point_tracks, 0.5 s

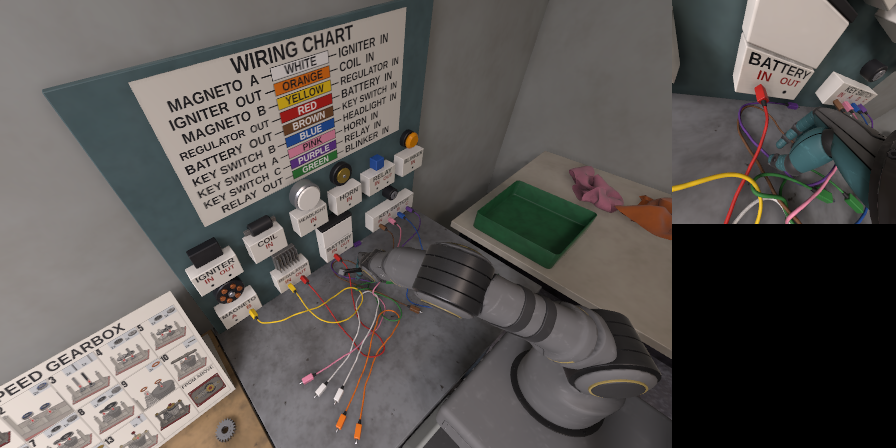R 67 152 931, -18 69 70, 11 -69 71, 5, tips 13 27 104, 13 52 105, 5 37 62. Base. Camera 800, -8 -72 -69
0: (366.5, 248.0, 0.847)
1: (356.5, 276.2, 0.922)
2: (357.0, 269.6, 0.940)
3: (0.013, 0.027, 0.104)
4: (0.013, 0.052, 0.105)
5: (0.005, 0.037, 0.062)
base: (0.000, 0.000, 0.000)

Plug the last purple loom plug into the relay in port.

0: (366.6, 254.3, 0.868)
1: (356.8, 281.3, 0.943)
2: (357.3, 274.8, 0.961)
4: (0.012, 0.052, 0.106)
